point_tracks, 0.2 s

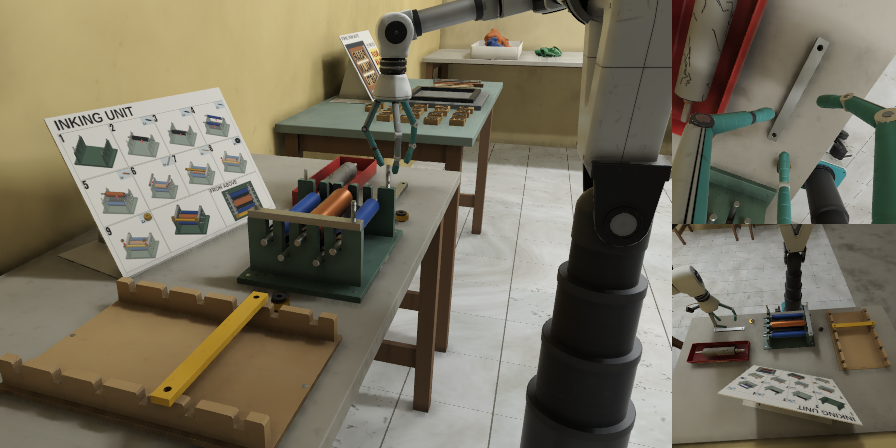R 126 -144 1351, 0 93 36, 92 14 -37, 70, tips 0 -20 199, 45 26 199, -45 26 200. Camera 457, 0 -93 -37
0: (390.7, 109.8, 1.308)
1: (371.0, 159.5, 1.368)
2: (407.7, 163.3, 1.335)
3: (0.000, -0.020, 0.199)
4: (0.045, 0.026, 0.199)
5: (-0.045, 0.026, 0.200)

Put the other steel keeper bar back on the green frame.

0: (392.1, 120.9, 1.328)
1: (372.3, 169.4, 1.387)
2: (409.0, 173.0, 1.358)
4: (0.045, 0.026, 0.200)
5: (-0.045, 0.027, 0.200)
